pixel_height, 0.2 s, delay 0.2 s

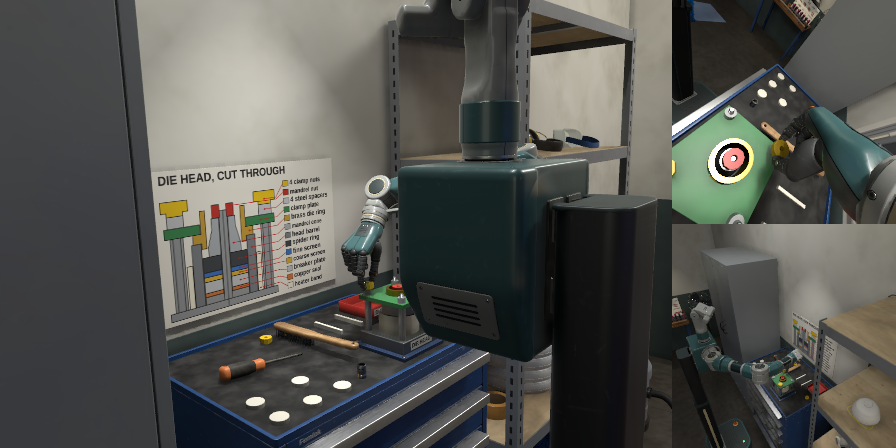R 60 341 1223, 1 100 0, -59 1 -80, 10, tips 16 29 124, 18 66 125, 7 44 64, -9 41 57, -22 41 52. Base. Camera 496, -1 16 99, 100 4 0

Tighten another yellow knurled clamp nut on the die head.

R366282154500591501490t505531487i503469486m500500499r499501499l500501499 B500500500
